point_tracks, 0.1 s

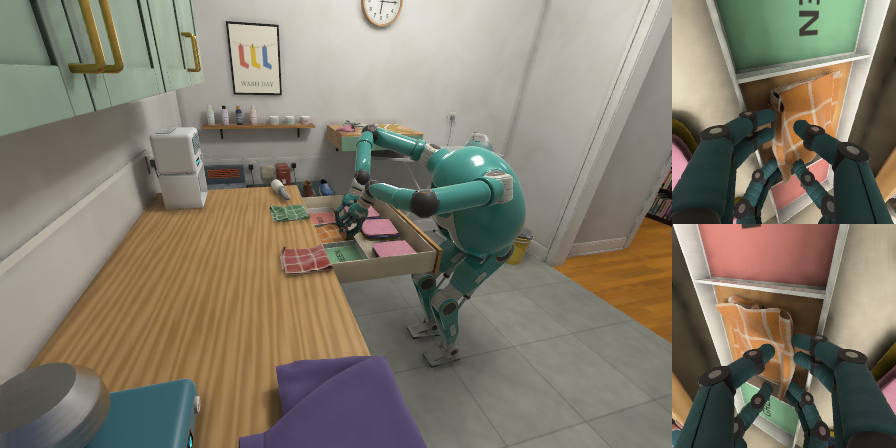R 25 -2 1429, -41 90 15, 81 28 51, 19, tips 0 -19 145, 12 17 146, -12 18 147. L 43 32 1361, -48 76 43, -87 -38 -32, 20, tips 0 19 146, 12 -18 147, -12 -18 147. Base. Camera 1433, 3 -90 -44
0: (350.9, 199.3, 1.411)
1: (337.0, 221.3, 1.419)
2: (343.7, 223.7, 1.439)
3: (0.000, -0.019, 0.145)
4: (0.012, 0.017, 0.146)
5: (-0.012, 0.018, 0.147)
10: (358.5, 209.2, 1.309)
11: (340.8, 228.4, 1.354)
12: (348.5, 231.7, 1.367)
13: (0.000, 0.019, 0.146)
14: (0.012, -0.018, 0.147)
15: (-0.012, -0.018, 0.147)
base: (0.000, 0.000, 0.000)

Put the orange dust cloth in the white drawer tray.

0: (351.1, 199.0, 1.411)
1: (337.2, 221.0, 1.419)
2: (344.0, 223.4, 1.439)
4: (0.012, 0.020, 0.148)
5: (-0.012, 0.019, 0.147)
10: (358.7, 208.9, 1.310)
11: (340.9, 228.1, 1.355)
12: (348.7, 231.4, 1.368)
13: (0.000, 0.019, 0.145)
